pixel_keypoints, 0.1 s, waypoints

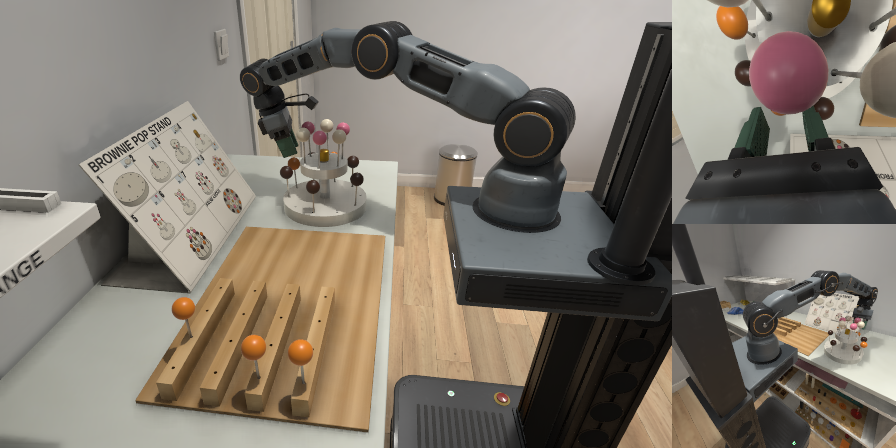R -121 -199 1115, 33 81 49, 3 51 -86, 42. Base. Camera 539, -1 -86 -50

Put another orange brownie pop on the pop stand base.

R432311475451372478451384478 B500500500
